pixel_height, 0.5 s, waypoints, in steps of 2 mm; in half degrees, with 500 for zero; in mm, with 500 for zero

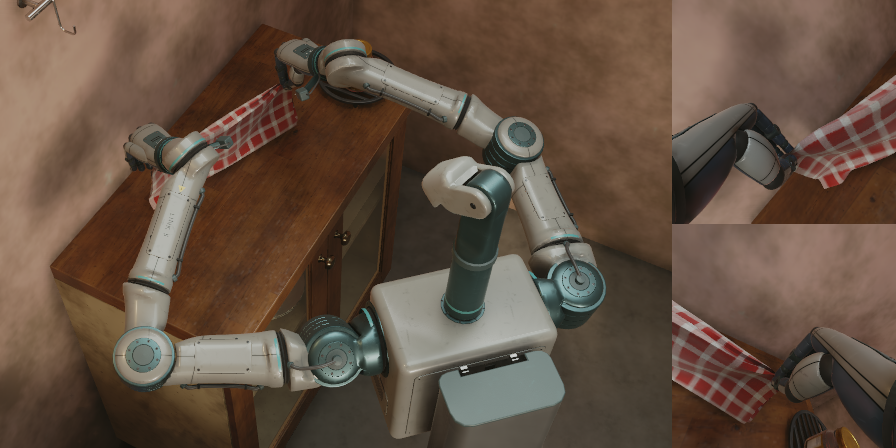R -85 1309 1382, -22 94 24, -64 -33 70, 0, tips 16 39 123, 18 48 118, 8 50 124, -12 47 120, -27 53 107. L -322 1309 1165, -22 95 24, 64 32 -70, 0, tips 17 -33 120, 21 -47 118, 4 -43 121, -12 -48 119, -28 -50 106. Camera 2358, 1 79 61, 100 -1 0

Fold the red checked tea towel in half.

R293095514495499496500t502529484i502490495m498489495l500500500 L163175514495500496500t501482492i499511494m501504498r500500500l500500500
